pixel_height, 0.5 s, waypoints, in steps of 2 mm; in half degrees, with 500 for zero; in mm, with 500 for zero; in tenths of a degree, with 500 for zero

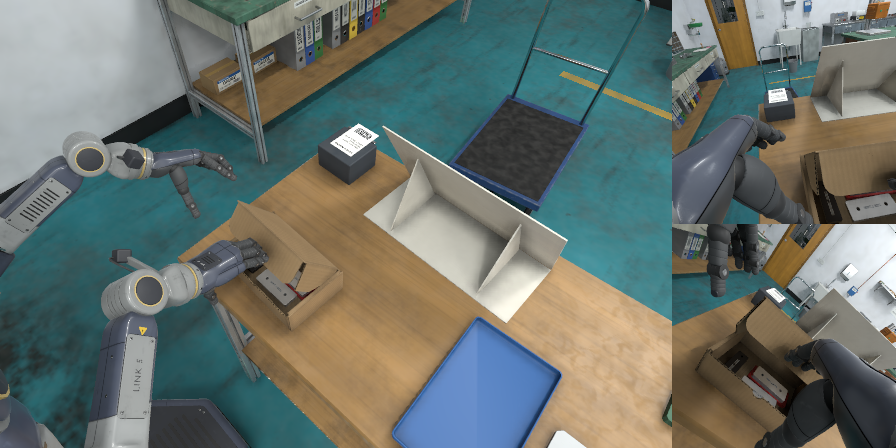R -199 710 431, 15 97 21, 57 -26 78, 96, tips 15 -13 122, 21 106 124, 4 107 125, -13 107 122, -28 103 103. L -254 659 596, 51 84 -19, -56 15 -82, 95, tips 15 10 124, 21 -99 126, 4 -103 125, -12 -103 122, -28 -102 103. Base. Camera 1708, 0 79 61, 100 0 0

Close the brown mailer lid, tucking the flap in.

R232274499500500500500i500500501m500500500r500499500l500501499 L226202525503516511501t500503499i500493498m500497500r500497500l500498499 B500500500
